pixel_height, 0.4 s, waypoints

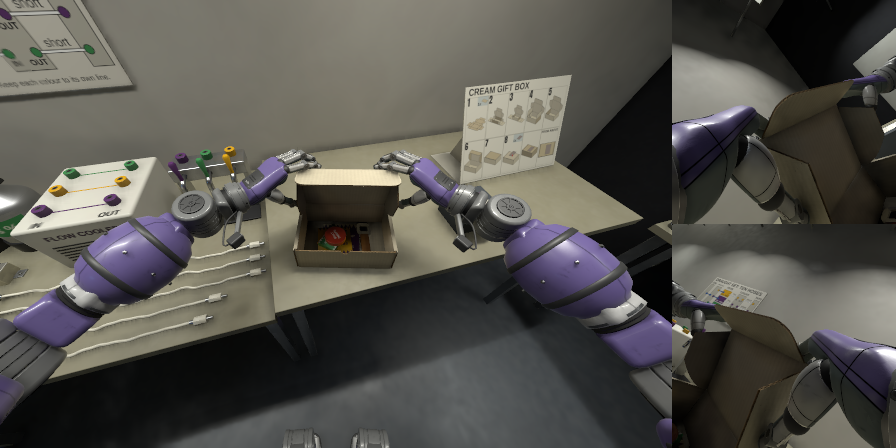R 121 338 399, -62 60 51, -46 -80 38, 89, tips 14 -5 124, 21 99 125, 4 98 126, -12 99 122. L -71 339 403, 64 59 49, -47 80 -37, 88, tips 14 5 124, 20 -99 125, 4 -98 125, -13 -99 122. Base. Head 0 50. Camera 521, 0 76 64, 100 0 0

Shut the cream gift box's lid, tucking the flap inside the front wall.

R385197164504480506499t502500500i500499500m500500500r500500500 L307196163504520494499t502499500i500501500m500501500r500500500 B500500500 E501500
